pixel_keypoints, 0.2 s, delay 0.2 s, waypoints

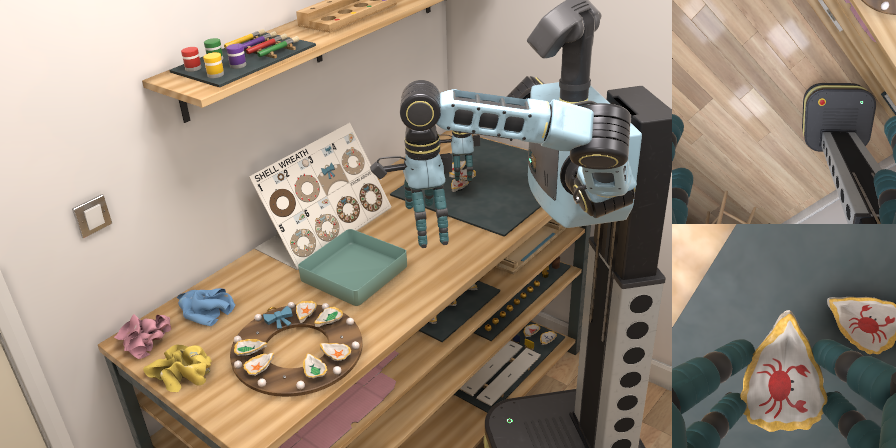R 394 -160 2330, 11 83 54, 8 -55 83, 32, tips 19 -24 130, 19 24 130, -19 31 131, -19 -32 131. L 162 -9 1348, 10 84 53, -9 -52 85, 112, tips 19 66 131, 19 -66 131, -19 -66 131, -19 66 131. Base. Camera 1242, -10 -84 -53

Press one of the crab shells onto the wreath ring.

R601391472602449475602440470t500502500i500497499m500491499r500511498 L585403500582463500596520500 B500500500
